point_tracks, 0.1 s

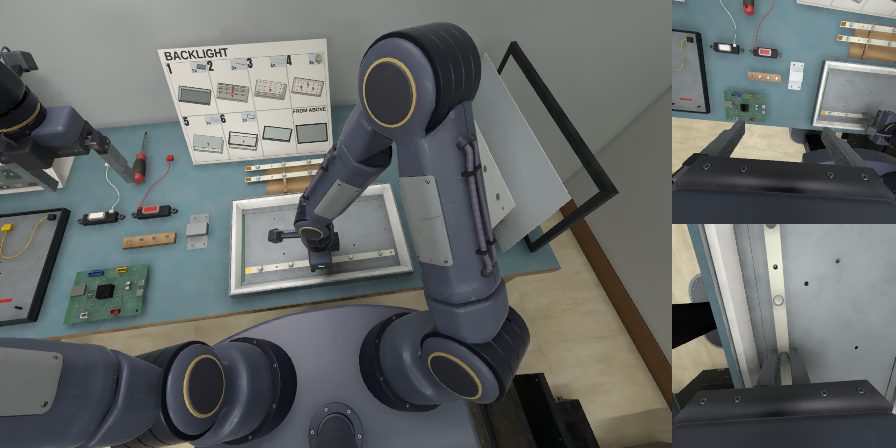R -38 89 760, 0 47 88, -14 -87 47, 16. L -397 -73 494, 0 47 88, 99 -13 7, 110. Base. Head -8 62. Camera 736, 0 -47 -88
0: (317.0, 238.1, 0.655)
1: (320.4, 265.8, 0.752)
2: (318.8, 252.3, 0.769)
10: (20.0, 120.2, 0.388)
11: (129.5, 172.8, 0.498)
12: (44.6, 182.5, 0.489)
base: (0.000, 0.000, 0.000)
head: (-0.148, 1.079)

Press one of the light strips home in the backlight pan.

0: (316.7, 238.8, 0.657)
1: (320.1, 266.1, 0.754)
2: (318.5, 253.0, 0.771)
10: (20.1, 120.3, 0.388)
11: (129.5, 172.9, 0.498)
12: (44.6, 182.6, 0.489)
